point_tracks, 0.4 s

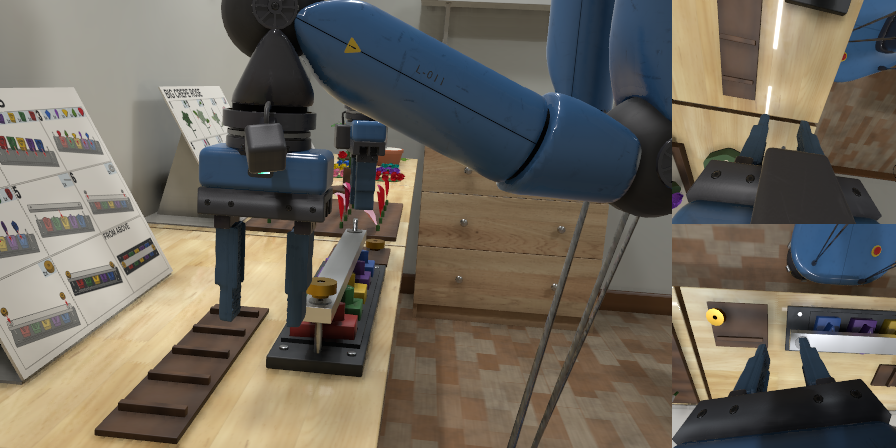R 40 -38 1172, -5 98 18, 11 19 -98, 43. L -57 63 590, -5 98 19, 99 7 -11, 42. Camera 1016, 5 -98 -19
0: (364.8, 120.8, 1.150)
1: (357.6, 195.3, 1.202)
2: (363.5, 201.5, 1.142)
10: (267.5, 151.0, 0.568)
11: (301.1, 307.1, 0.587)
12: (224.0, 300.4, 0.594)

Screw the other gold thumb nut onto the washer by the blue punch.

0: (372.0, 127.2, 1.208)
1: (359.2, 197.8, 1.258)
2: (376.2, 204.2, 1.202)
10: (267.6, 151.0, 0.568)
11: (301.1, 307.1, 0.587)
12: (224.0, 300.4, 0.594)
